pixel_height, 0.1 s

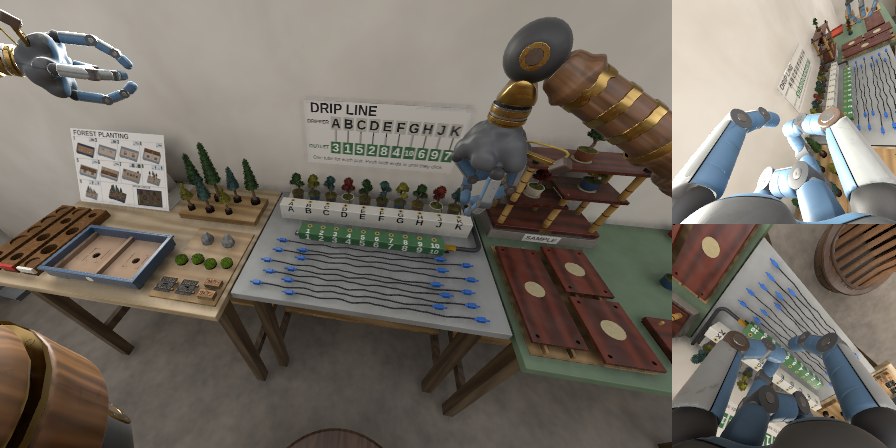R 295 357 450, 0 100 0, -99 0 16, 0, tips 0 -10 164, 22 0 179, 0 -31 67, -23 0 179. L -512 165 707, 90 23 37, 40 -12 -91, 0, tips 0 11 166, 22 0 179, 0 29 67, -22 0 179. Base. Camera 700, 0 68 73, 100 0 0

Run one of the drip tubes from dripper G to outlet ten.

R469207332500500500500t500500500i500500500m501539460r500500500 L135086511508516511501t500500500m501463459r500500500 B500500500
